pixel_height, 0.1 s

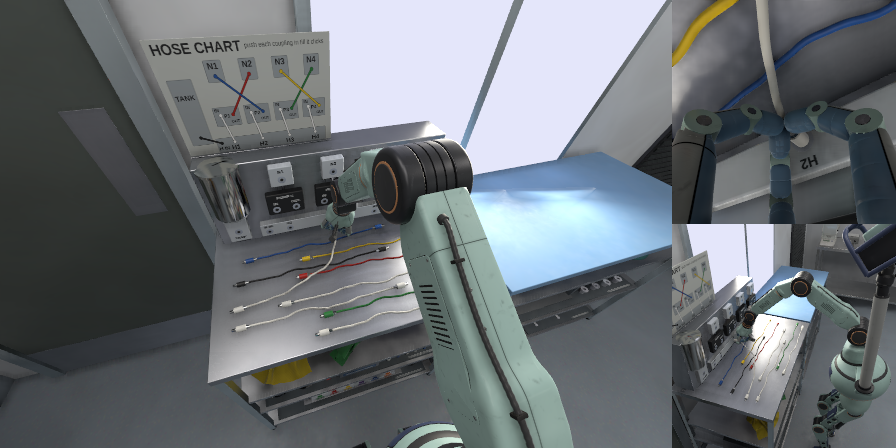R 2 648 637, -10 92 38, -69 -34 64, 2, tips 0 -9 133, 10 4 134, -7 0 133. Base. Head -15 45. Camera 696, 0 71 71, 100 0 0

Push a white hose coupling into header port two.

R335225045501500500498t500508495i488495492m509499494 E499500
